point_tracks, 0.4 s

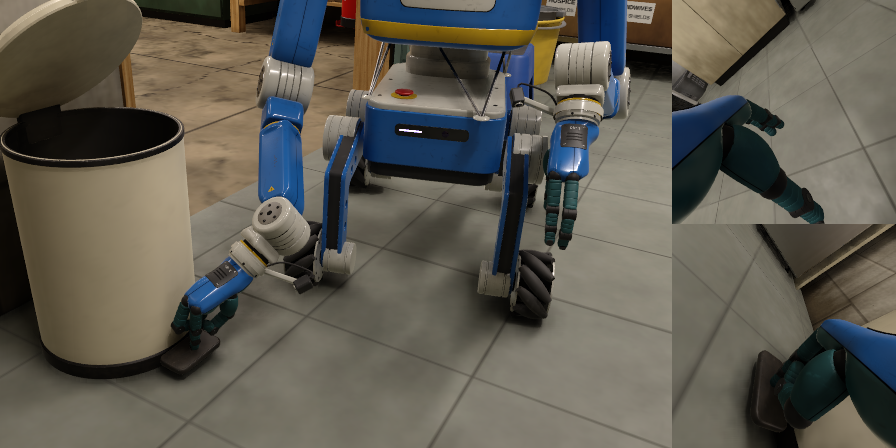R -217 181 979, -37 85 39, -68 5 -73, 0, tips 21 44 81, 17 47 124, 6 44 74. L 307 -6 906, -3 90 44, 23 -42 88, 96, tips 15 12 123, 21 -106 124, 4 -106 125. Base. Camera 639, 3 -90 -44
0: (216.8, 277.6, 0.932)
1: (199.3, 339.9, 0.986)
2: (188.4, 342.3, 0.971)
3: (0.021, 0.044, 0.081)
4: (0.017, 0.047, 0.124)
5: (0.006, 0.044, 0.074)
10: (567.3, 138.0, 0.853)
11: (548.5, 202.6, 0.957)
12: (554.1, 236.7, 0.855)
13: (0.015, 0.012, 0.123)
14: (0.021, -0.106, 0.124)
15: (0.004, -0.106, 0.125)
base: (0.000, 0.000, 0.000)

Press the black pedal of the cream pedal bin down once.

0: (217.3, 283.4, 0.938)
1: (200.4, 344.8, 0.993)
2: (189.5, 347.3, 0.978)
4: (0.016, 0.050, 0.125)
10: (567.1, 138.3, 0.853)
11: (548.4, 202.8, 0.957)
12: (554.0, 237.0, 0.856)
